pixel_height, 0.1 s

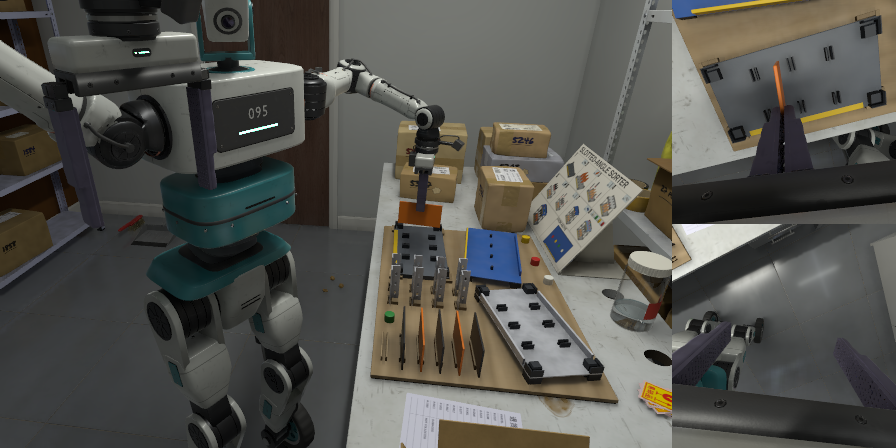R -202 196 478, 0 100 0, -64 0 -77, 128. L 251 534 1223, -1 100 -1, -25 -1 -97, 3. Base. Camera 684, 0 44 90, 100 -1 0

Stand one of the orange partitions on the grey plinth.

R154193488 L420208128501489499497
